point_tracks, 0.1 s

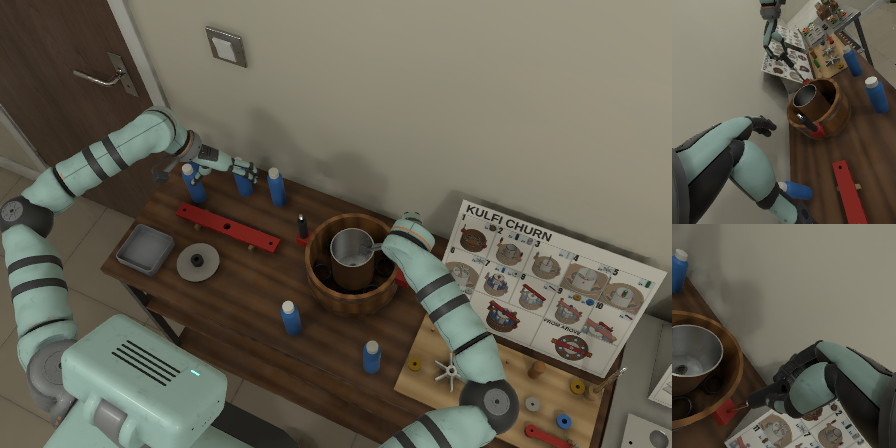R 146 37 1226, 5 49 87, 27 -85 46, 15, tips 12 25 104, 18 51 105, 3 54 106. L -239 -88 1287, 3 50 86, -100 6 0, 81, tips 13 26 94, 18 -105 94, 4 -105 95. Base. Camera 1352, -4 -50 -86
0: (409.7, 211.3, 1.122)
1: (404.4, 248.4, 1.218)
2: (408.0, 233.5, 1.234)
3: (0.012, 0.025, 0.104)
4: (0.018, 0.051, 0.105)
5: (0.003, 0.054, 0.106)
10: (211.9, 148.0, 1.183)
11: (200.4, 183.5, 1.287)
12: (247.1, 180.6, 1.287)
13: (0.013, 0.026, 0.094)
14: (0.018, -0.105, 0.094)
15: (0.004, -0.105, 0.095)
base: (0.000, 0.000, 0.000)

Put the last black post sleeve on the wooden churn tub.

0: (408.7, 213.3, 1.126)
1: (404.9, 246.7, 1.226)
2: (407.0, 238.2, 1.235)
3: (0.012, 0.032, 0.102)
4: (0.017, 0.047, 0.104)
5: (0.004, 0.050, 0.103)
10: (211.9, 148.0, 1.184)
11: (200.4, 183.4, 1.287)
12: (247.0, 180.6, 1.287)
13: (0.012, 0.026, 0.094)
14: (0.018, -0.106, 0.093)
